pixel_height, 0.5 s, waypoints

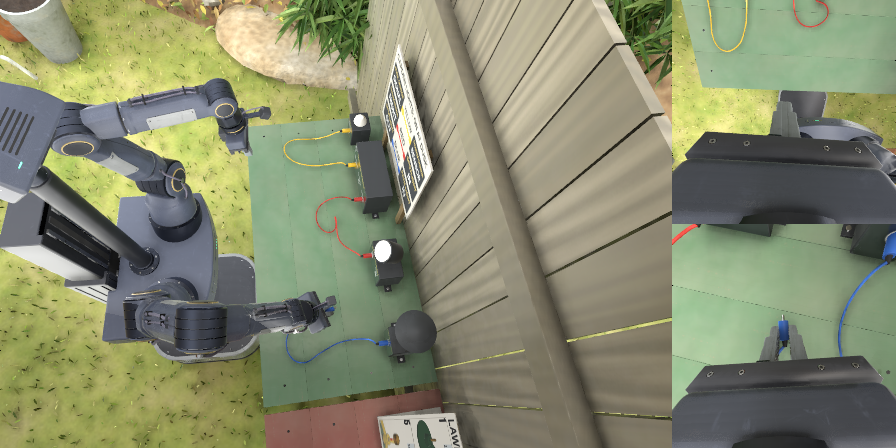R 33 1260 238, 45 86 21, 43 0 -90, 13. L -202 984 631, 13 99 1, 9 -1 -100, 0. Base. Camera 1315, 4 92 39, 100 -5 0

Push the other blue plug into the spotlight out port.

R349279063500530501487 L247150331 B500500500
